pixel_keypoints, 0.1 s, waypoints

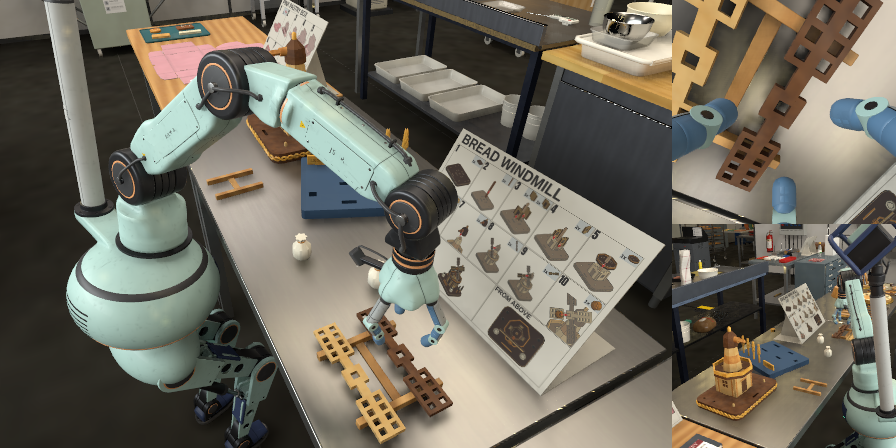R 109 170 762, -1 78 62, 88 -29 37, 68, tips 0 -42 147, 36 21 146, -37 21 147. Base. Camera 690, 0 -79 -61

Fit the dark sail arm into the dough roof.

R573604531543692527588661528t500499500i500501500m499500500 B500499500
